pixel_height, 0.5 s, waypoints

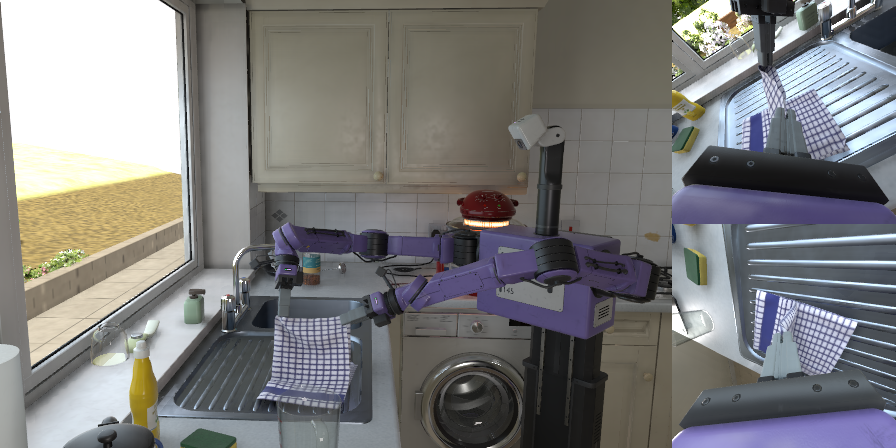R -139 466 1439, -3 88 -47, -20 46 87, 2. L 28 475 1408, -88 42 21, 42 52 74, 3. Camera 634, 0 15 99, 100 0 0

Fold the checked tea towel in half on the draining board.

R274288256488527529501 L339293254528479506498
